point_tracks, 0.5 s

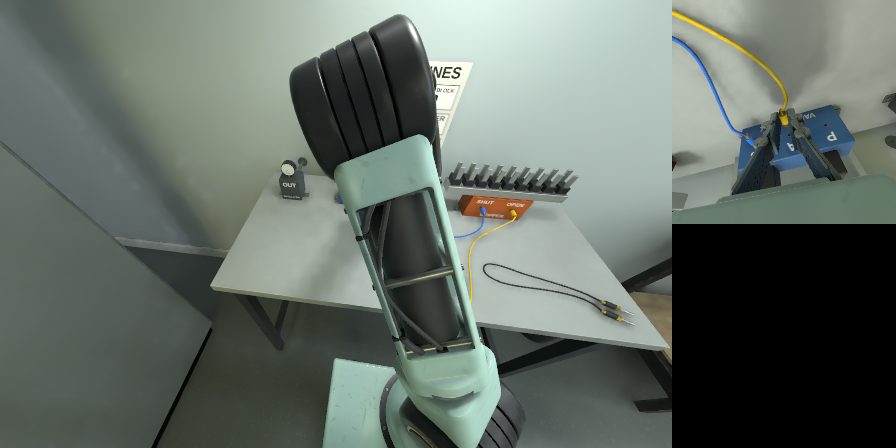R 108 -63 789, 4 25 97, -99 -13 8, 14. Base. Camera 607, 0 -67 -74
0: (369.3, 191.7, 0.673)
1: (370.4, 205.5, 0.788)
2: (360.9, 204.4, 0.790)
base: (0.000, 0.000, 0.000)

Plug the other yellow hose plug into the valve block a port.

0: (370.4, 188.7, 0.682)
1: (369.5, 202.5, 0.797)
2: (363.9, 201.8, 0.799)
